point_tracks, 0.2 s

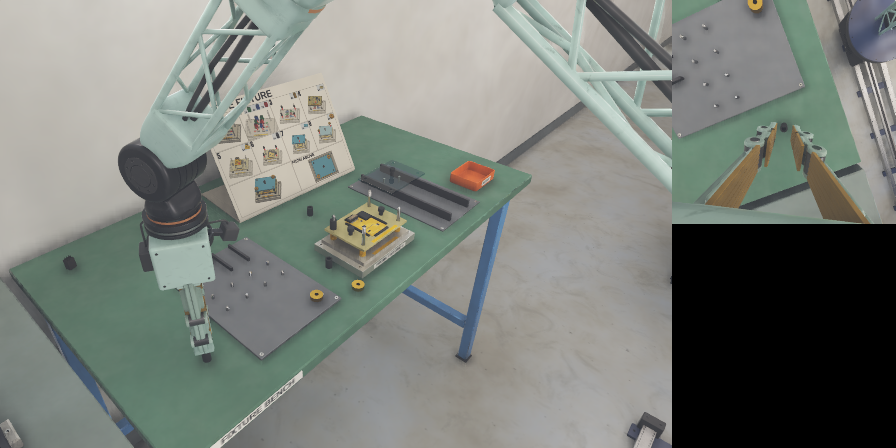R -236 193 841, -1 82 58, 30 55 -78, 29. Base. Camera 710, 1 -82 -57
0: (189.4, 281.9, 0.771)
1: (199.2, 323.0, 0.860)
2: (201.5, 343.6, 0.822)
base: (0.000, 0.000, 0.000)

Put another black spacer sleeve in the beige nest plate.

0: (190.5, 286.4, 0.777)
1: (200.1, 326.9, 0.866)
2: (202.5, 347.5, 0.827)
